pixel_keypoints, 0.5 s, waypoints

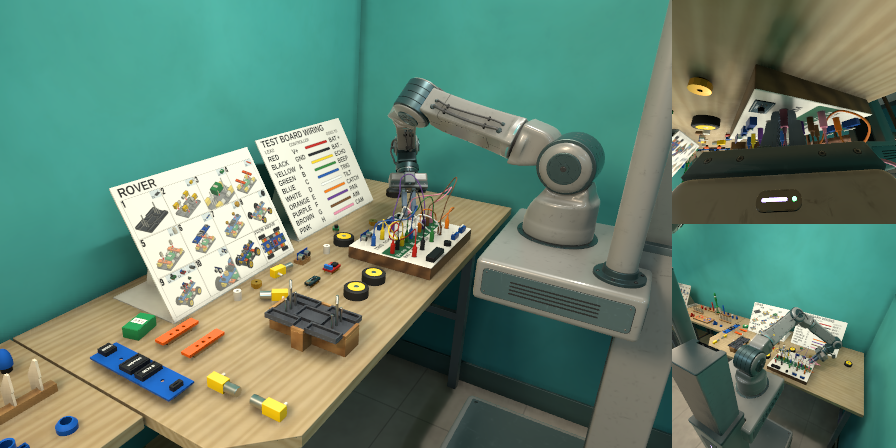R 216 -33 1560, -1 94 -35, 100 1 1, 11. Base. Camera 609, 2 -93 -38

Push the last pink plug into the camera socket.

R570423502563478502579478503 B500500500
